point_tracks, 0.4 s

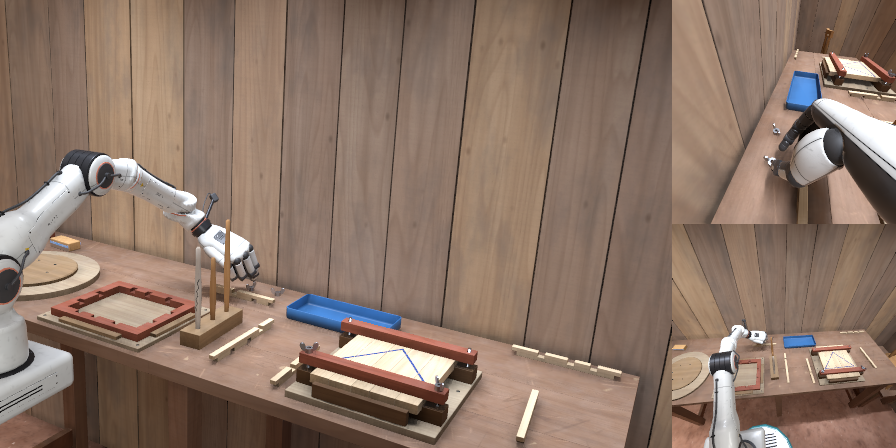R -268 153 2125, 23 74 63, 83 19 -53, 8, tips 22 45 176, 22 87 178, 9 62 106, -14 57 94, -30 56 85. Base. Camera 790, 6 -96 -27
0: (233.4, 244.8, 2.050)
1: (242.6, 272.6, 2.133)
2: (249.5, 274.7, 2.118)
3: (0.022, 0.045, 0.176)
4: (0.022, 0.087, 0.178)
5: (0.009, 0.062, 0.106)
6: (-0.014, 0.057, 0.094)
7: (-0.030, 0.056, 0.085)
base: (0.000, 0.000, 0.000)

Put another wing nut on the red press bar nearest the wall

0: (233.7, 255.3, 2.058)
1: (242.3, 282.4, 2.142)
2: (249.5, 284.6, 2.128)
4: (0.022, 0.088, 0.178)
5: (0.009, 0.062, 0.105)
